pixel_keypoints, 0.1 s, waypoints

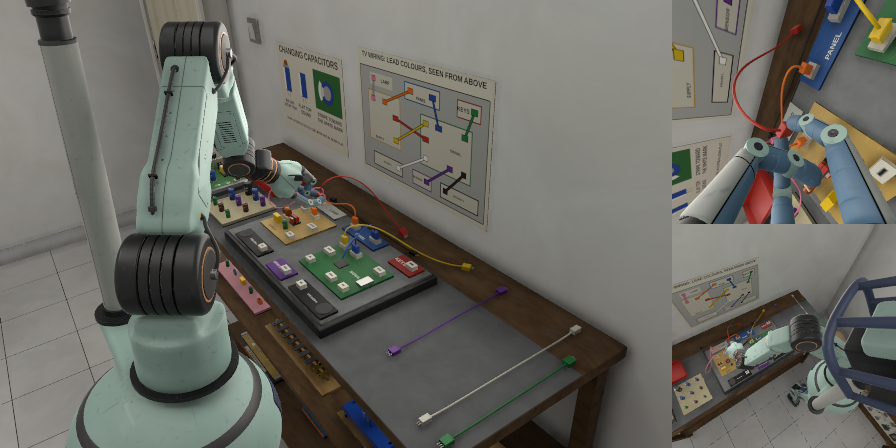R -47 -76 1427, 67 30 68, -58 78 23, 25, tips 0 29 102, 15 3 147, -16 5 150. Base. Camera 758, -8 -87 -49

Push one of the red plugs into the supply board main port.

R446445498482461503475476499t500500499i488498495m513498495 B499501500
